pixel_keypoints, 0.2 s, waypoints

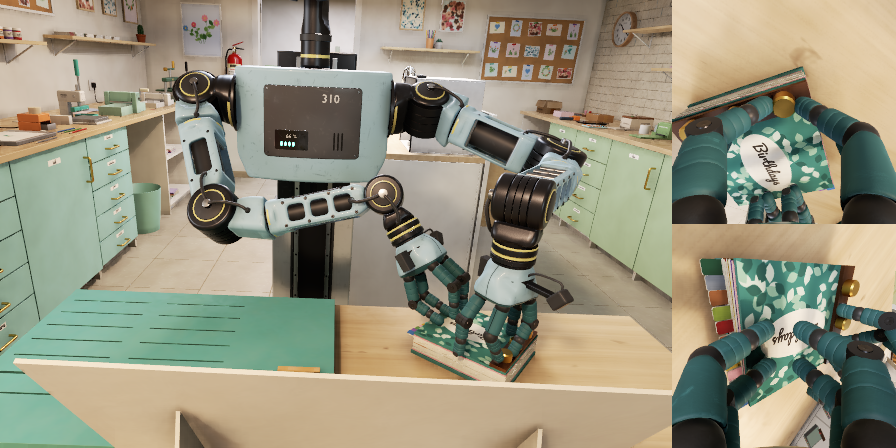R 189 144 764, 48 87 -11, 64 -43 -64, 14, tips 19 -15 131, 19 15 131, -19 15 131, -19 -15 131. L 237 177 678, -5 94 33, -86 13 -49, 15, tips 18 15 131, 19 -16 132, -19 -56 131, -19 56 131. Base. Camera 441, 4 -94 -33

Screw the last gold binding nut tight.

R576542502600643508623630496t501487503i500500500m500499500r500479503 L673569498648686493670672504t500509499i500494499m500500500r500501500 B500501500
